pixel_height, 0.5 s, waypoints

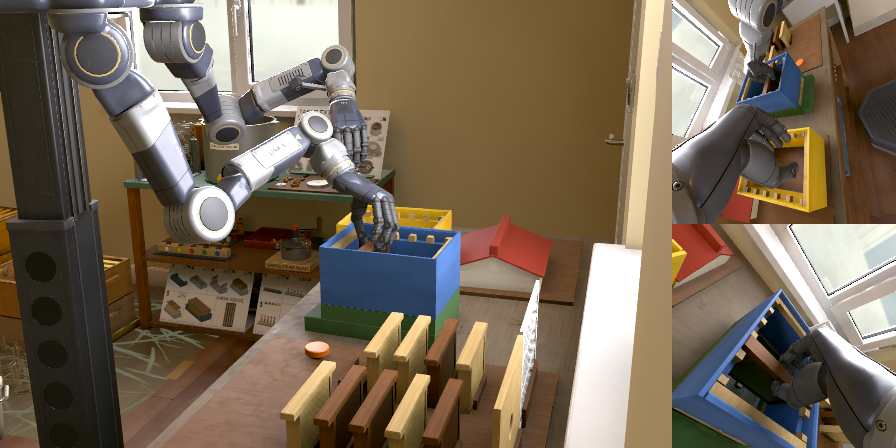R 61 448 1388, 1 96 -27, 94 -10 -32, 13, tips 15 32 124, 21 59 126, 5 61 125, -13 60 122, -27 57 109. L 2 363 1705, 0 100 -1, -14 1 99, 29, tips 15 -25 124, 21 -69 126, 4 -69 126, -12 -69 121, -28 -71 109. Base. Camera 605, -1 28 96, 100 2 0

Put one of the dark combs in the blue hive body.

R374245152500500500488t501516495i500490497m500497499r500497499l500500500 L340162242500500500499t500500500i500500500m500500500r500500500l500500500 B500501500
